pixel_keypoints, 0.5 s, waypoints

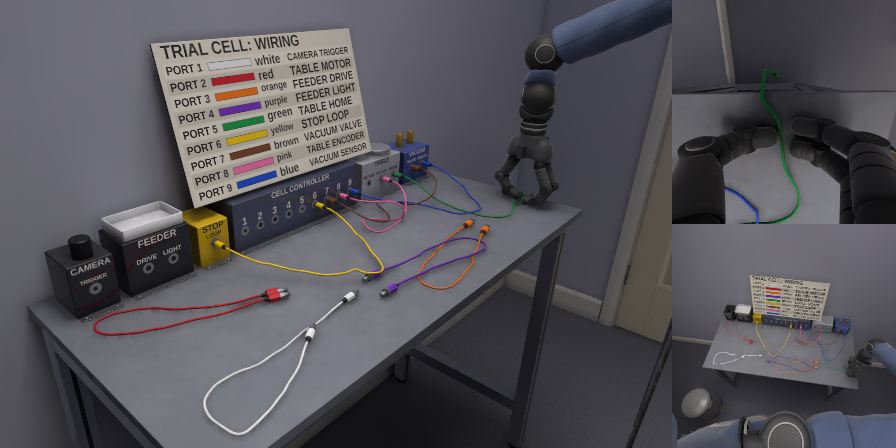R 476 -61 1358, 0 91 42, 68 31 -67, 14, tips 0 -19 158, 15 17 160, -15 17 160. Camera 505, 0 -91 -41

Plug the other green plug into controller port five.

R691396501680461499687465504t500505500i500495500m500495500
